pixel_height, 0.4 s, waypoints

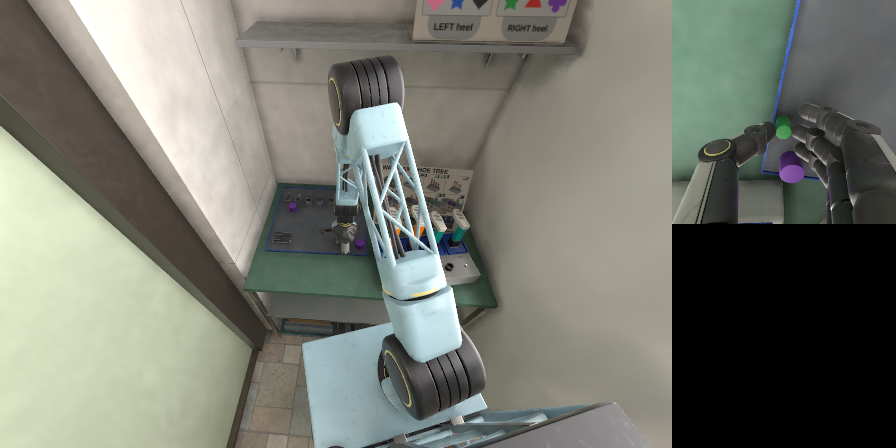R 33 903 617, -1 100 4, -12 -4 99, 18, tips 0 -22 176, 30 28 178, 0 19 179, -30 27 178. Base. Camera 952, 0 77 64, 100 0 0

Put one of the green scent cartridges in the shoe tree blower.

R342244054500500500483t500509498i500500500m500487496r500500500 B500500500
